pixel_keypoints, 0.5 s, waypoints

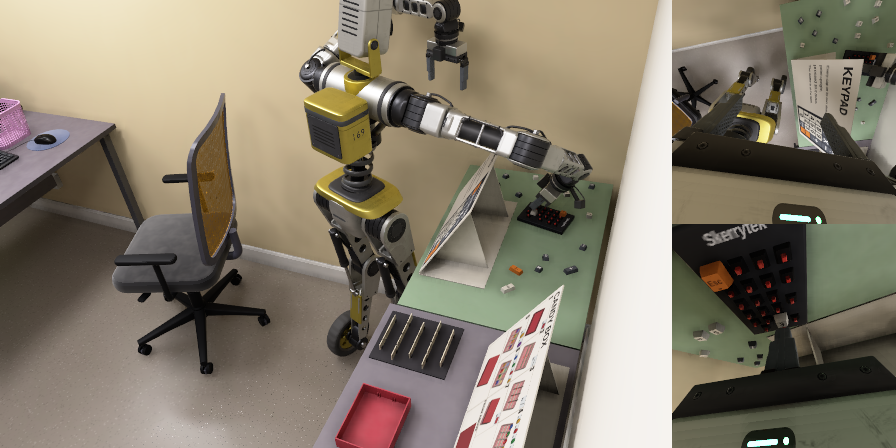R 617 -59 1829, -31 48 82, -63 54 -56, 0. L 330 -426 1750, 12 78 61, 66 39 -64, 110. Base. Camera 1197, -12 -78 -61

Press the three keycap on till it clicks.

R719445505698474505695479505 L609227500 B500500500
